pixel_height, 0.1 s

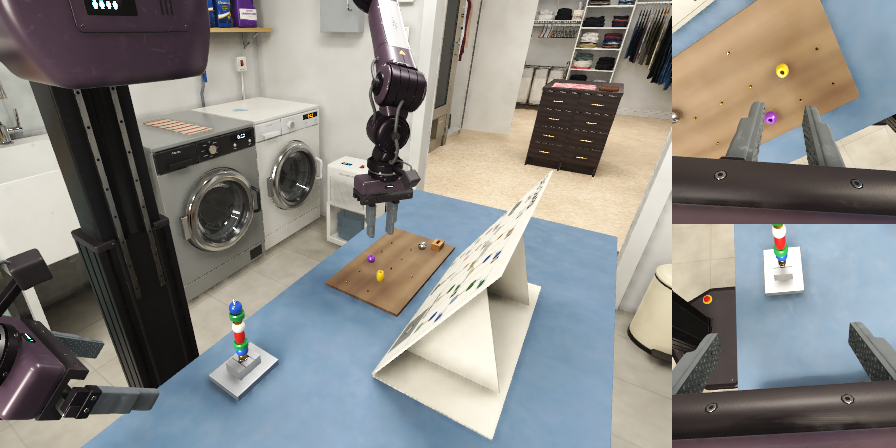R -250 349 299, 39 74 55, 81 0 -58, 110. L 95 378 694, -1 100 0, -94 0 -33, 33. Base. Camera 510, 0 47 88, 100 0 0

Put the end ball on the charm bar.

R114371162 L392225125500485500500 B500500500
